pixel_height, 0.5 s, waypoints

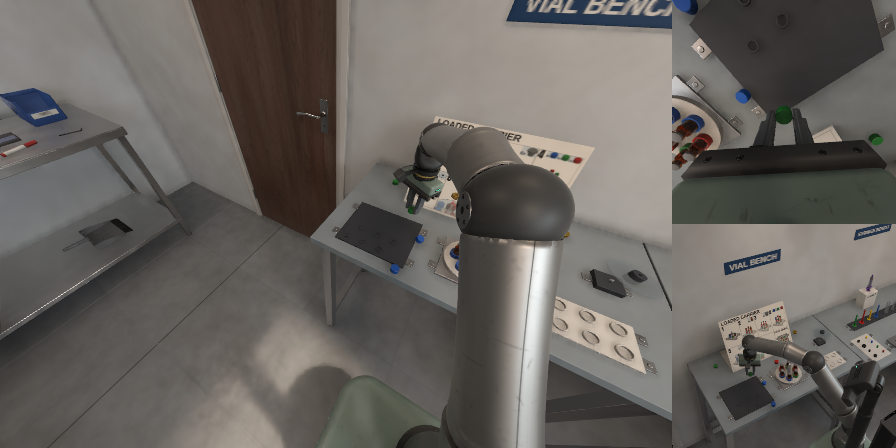R 244 477 528, 0 100 1, -48 -1 88, 23. Base. Camera 557, 0 72 69, 100 0 0

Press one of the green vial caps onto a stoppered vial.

R478226113500500500491 B500500500
